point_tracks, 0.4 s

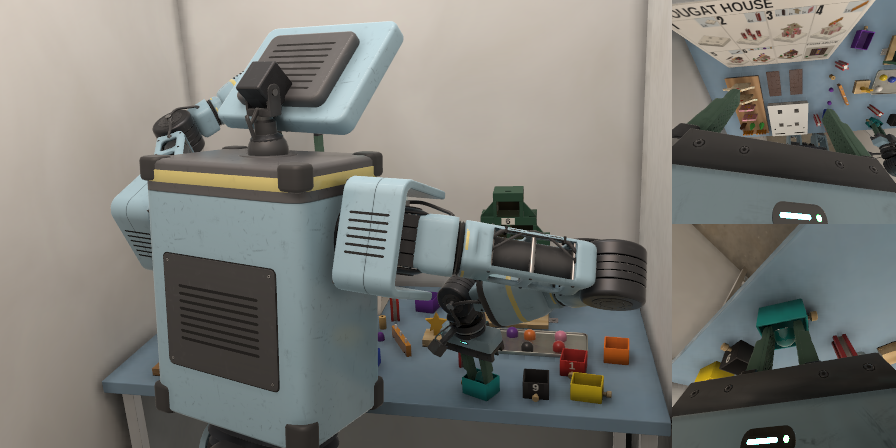R 289 306 1452, 26 85 45, -73 -13 67, 26. L -90 -163 1812, 8 96 28, 83 9 -55, 110. Base. Camera 765, -8 -96 -28
0: (468.6, 328.6, 1.397)
1: (489.3, 378.9, 1.436)
2: (469.4, 372.5, 1.467)
10: (294.1, 110.0, 1.778)
11: (320.1, 159.1, 1.777)
12: (278.4, 156.9, 1.848)
base: (0.000, 0.000, 0.000)

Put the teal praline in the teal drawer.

0: (466.8, 334.8, 1.398)
1: (488.1, 383.5, 1.440)
2: (469.3, 377.4, 1.470)
10: (294.0, 110.0, 1.778)
11: (320.1, 159.0, 1.776)
12: (278.4, 156.9, 1.848)
